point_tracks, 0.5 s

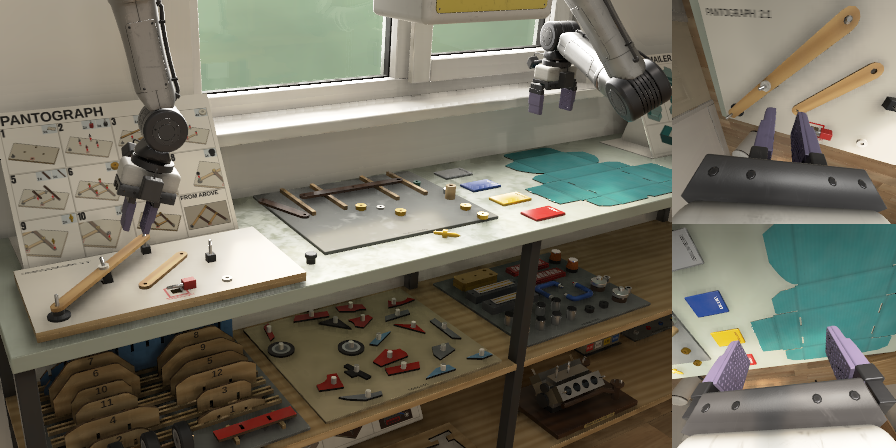R 540 -294 1833, -2 93 38, 87 -17 47, 94. L -339 -3 1238, -32 91 26, 87 17 47, 22. Base. Camera 600, 2 -93 -38
0: (556.4, 57.4, 1.788)
1: (533.2, 107.9, 1.806)
2: (566.3, 103.6, 1.860)
10: (153.3, 155.4, 1.207)
11: (147.3, 223.5, 1.248)
12: (122.6, 219.2, 1.229)
base: (0.000, 0.000, 0.000)

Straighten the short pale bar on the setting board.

0: (556.4, 57.3, 1.788)
1: (533.2, 107.9, 1.806)
2: (566.2, 103.5, 1.860)
10: (124.0, 160.3, 1.202)
11: (129.9, 227.9, 1.251)
12: (108.0, 230.8, 1.220)
